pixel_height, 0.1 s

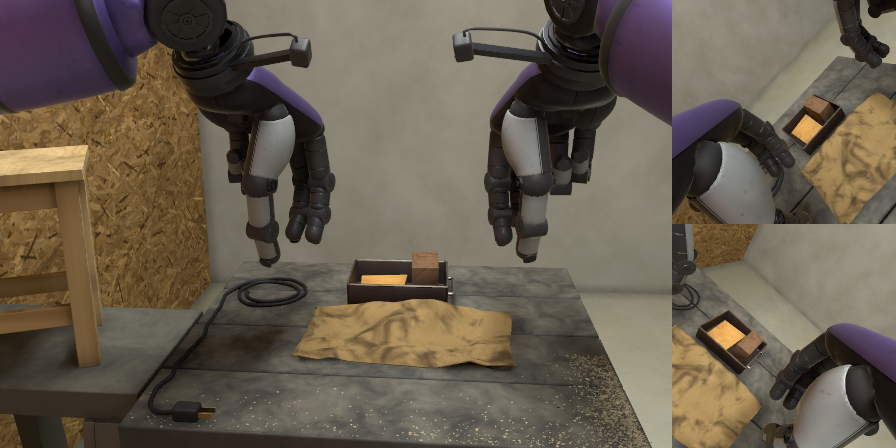R 229 283 894, 0 100 0, 0 0 100, 36, tips 26 51 217, 41 113 219, 11 113 219, -17 70 115, -37 68 105. L -71 283 915, 0 100 0, -40 0 -92, 70, tips 26 -33 217, 41 -130 219, 11 -130 219, -17 -71 115, -37 -68 104. Camera 438, -1 28 96, 100 3 0

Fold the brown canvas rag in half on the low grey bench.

done
